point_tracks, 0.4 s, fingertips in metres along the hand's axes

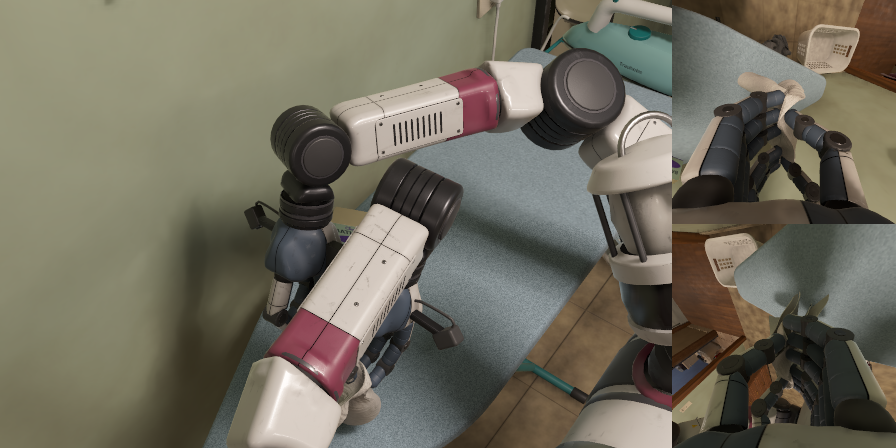R -45 124 857, -8 89 45, 63 -30 72, 1, tips 0 -8 142, 23 8 145, 0 11 146, -23 8 145. L 22 166 818, -24 79 56, -64 30 -71, 1, tips 0 9 143, 23 -8 145, 0 -10 146, -23 -9 146. Camera 1796, -11 -64 -76
0: (303.2, 238.3, 0.803)
1: (291.5, 329.5, 0.849)
2: (303.2, 322.4, 0.864)
3 thumb: (0.000, -0.008, 0.142)
4 index: (0.023, 0.008, 0.145)
5 middle: (0.000, 0.011, 0.146)
6 ring: (-0.023, 0.008, 0.145)
10: (382.9, 289.3, 0.751)
11: (348.3, 370.8, 0.810)
12: (359.7, 362.6, 0.825)
13 thumb: (0.000, 0.009, 0.143)
14 index: (0.023, -0.008, 0.145)
15 middle: (0.000, -0.010, 0.146)
16 ring: (-0.023, -0.009, 0.146)

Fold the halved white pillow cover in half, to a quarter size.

0: (303.2, 238.3, 0.803)
1: (291.9, 329.3, 0.850)
2: (302.9, 322.6, 0.864)
3 thumb: (0.000, -0.006, 0.141)
5 middle: (0.000, 0.009, 0.145)
10: (383.1, 289.3, 0.750)
11: (348.7, 370.5, 0.810)
12: (359.5, 362.8, 0.824)
13 thumb: (0.000, 0.002, 0.140)
14 index: (0.023, -0.006, 0.144)
15 middle: (0.000, -0.006, 0.144)
16 ring: (-0.023, -0.005, 0.145)
